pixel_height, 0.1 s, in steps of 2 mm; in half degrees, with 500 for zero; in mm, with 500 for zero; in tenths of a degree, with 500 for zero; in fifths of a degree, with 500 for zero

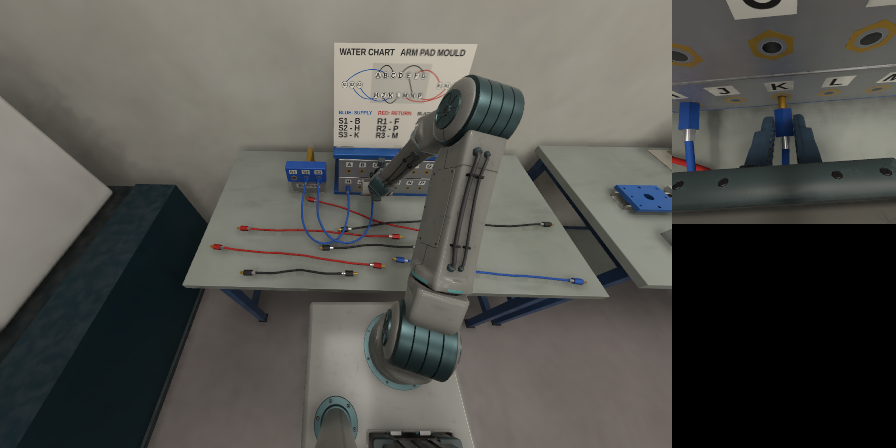R 150 678 629, 2 82 57, 100 -1 -2, 19. Base. Head 0 55. Camera 1538, 0 82 57, 100 0 0

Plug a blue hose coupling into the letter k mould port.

R372191430500500500481 B500500500 E500500
